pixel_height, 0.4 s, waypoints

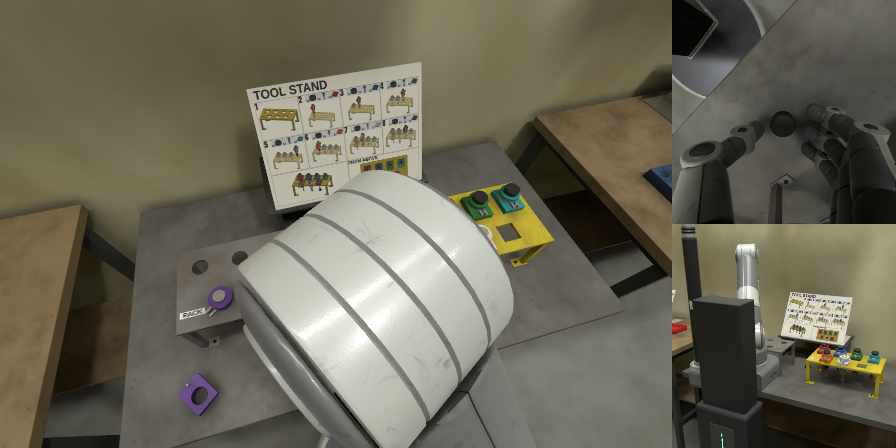R -50 805 149, -1 100 0, -87 -1 49, 53, tips 0 -39 175, 30 37 178, 0 37 178, -30 37 178. Base. Camera 839, 0 84 54, 100 0 0

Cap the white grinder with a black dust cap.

R316352022500500500502t500499500i500501500m500501500r500500500 B500500500
